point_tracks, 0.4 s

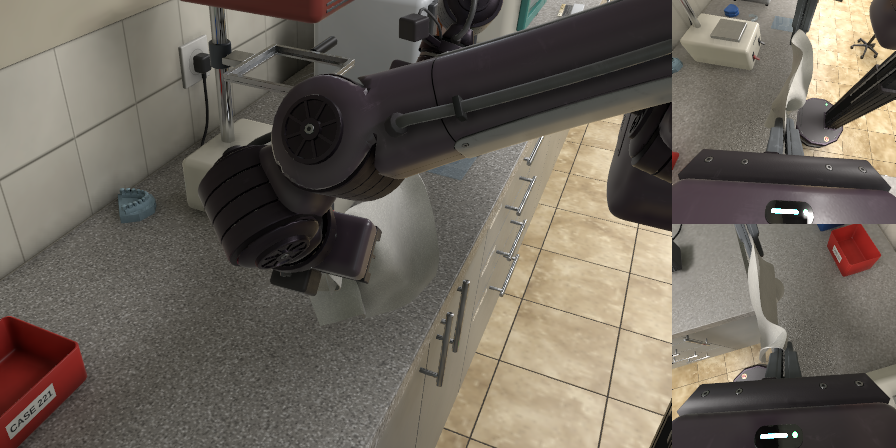R 78 -61 773, -36 93 9, -79 -36 50, 2. L -1 31 637, 24 21 95, 94 21 -28, 3. Camera 647, 2 -82 -57
0: (439.4, 74.4, 0.762)
1: (408.8, 174.1, 0.767)
2: (393.1, 168.1, 0.778)
10: (297.6, 231.5, 0.523)
11: (345.0, 258.1, 0.634)
12: (322.9, 252.7, 0.641)

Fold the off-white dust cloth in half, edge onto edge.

0: (440.9, 73.6, 0.763)
1: (409.6, 172.9, 0.769)
2: (395.3, 167.5, 0.779)
10: (298.5, 230.2, 0.525)
11: (344.2, 256.6, 0.636)
12: (324.9, 251.9, 0.641)
